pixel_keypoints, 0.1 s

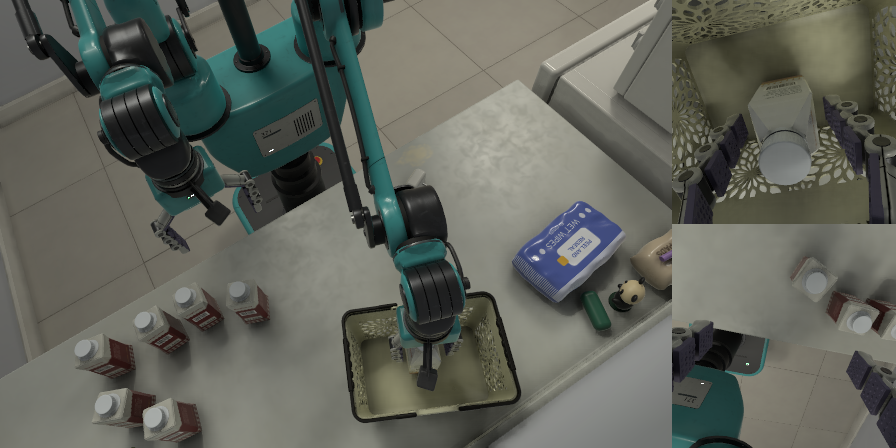R -183 5 720, 12 45 88, -85 51 -15, 116. L 149 214 769, 13 51 85, -99 15 5, 73. Camera 884, -12 -46 -88

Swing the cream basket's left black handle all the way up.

R355443500 L587635418554681428612670429
